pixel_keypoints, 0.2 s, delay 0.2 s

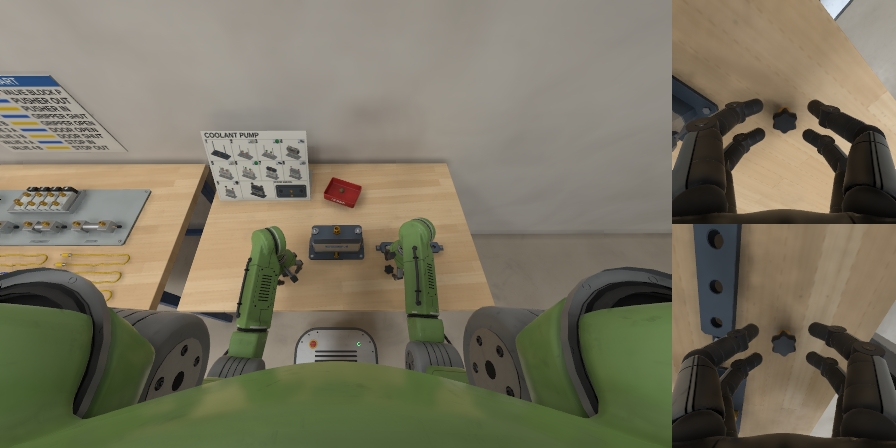R 218 151 822, 0 50 87, 26 84 -48, 51, tips 19 -34 146, 18 34 146, -18 33 147, -18 -34 147. L -177 176 807, 0 50 86, -76 56 -32, 45, tips 19 32 146, 18 -30 145, -18 -29 146, -18 30 146. Base. Head 0 60. Camera 850, 0 -50 -87

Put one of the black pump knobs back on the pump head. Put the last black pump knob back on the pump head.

R566545520554552514560574521t500502501i500497501m500498501r500503500 L444556525443583520460564524t500500501i500498501m500498501r500502501 B500500500 E500500
